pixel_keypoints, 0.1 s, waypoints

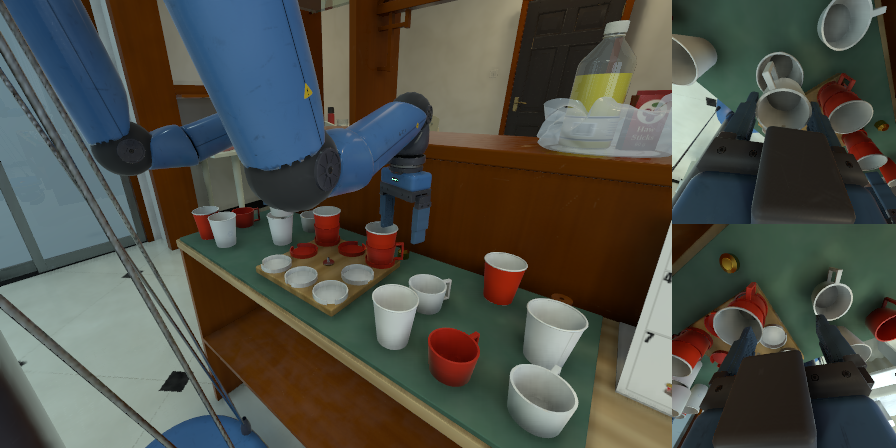R 137 9 628, 2 92 38, 49 33 -81, 86. L -147 -67 810, 2 92 39, 100 -3 2, 69. Base. Camera 393, -2 -92 -38

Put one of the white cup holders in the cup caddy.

R593432391558516381618535420 L432405372451474413423487343 B500501500
